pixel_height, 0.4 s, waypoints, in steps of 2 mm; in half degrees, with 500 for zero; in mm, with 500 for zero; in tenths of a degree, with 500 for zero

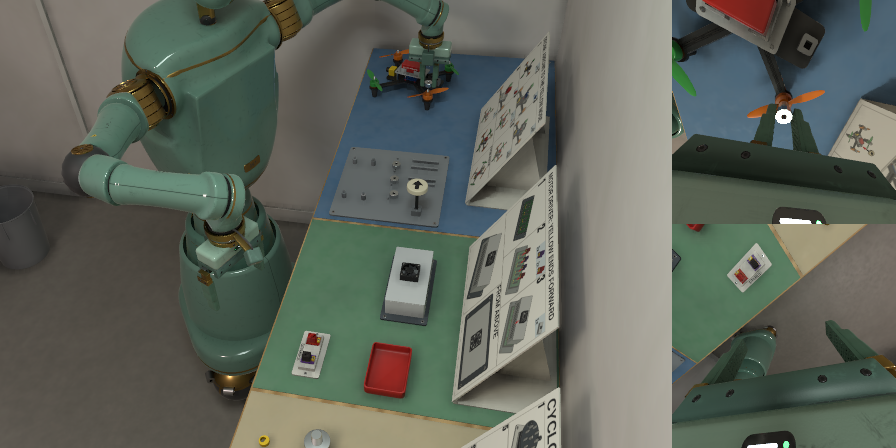R -224 939 857, 0 100 0, -60 0 -80, 110. L 215 1062 1715, 0 100 1, 96 0 -26, 22. Base. Camera 2006, -3 68 73, 100 4 0

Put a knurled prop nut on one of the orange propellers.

R236282533 L427083468500500500494 B500500500
